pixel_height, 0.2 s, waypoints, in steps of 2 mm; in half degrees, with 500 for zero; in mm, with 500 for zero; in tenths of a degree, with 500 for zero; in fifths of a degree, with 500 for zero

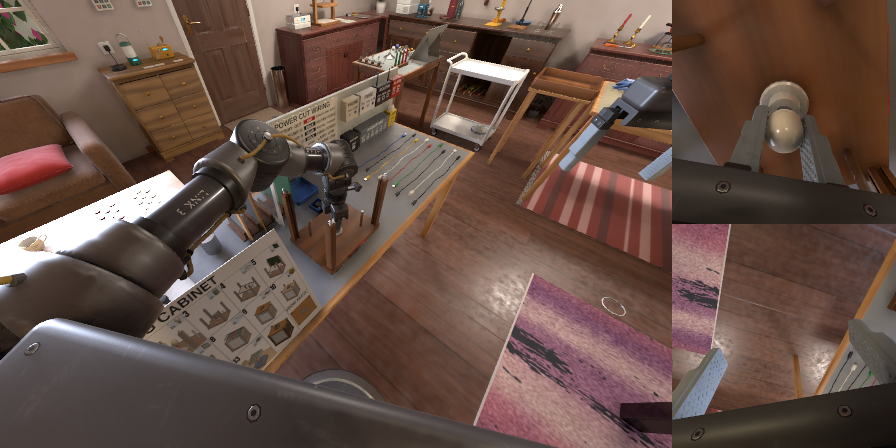R 450 222 308, 0 100 0, -98 0 21, 110. L 0 622 525, 0 100 0, 34 0 -94, 28. Base. Head 12 50. Camera 1454, 0 77 64, 100 0 0

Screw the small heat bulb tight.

R609166616 L335222417500557500496 B500500500
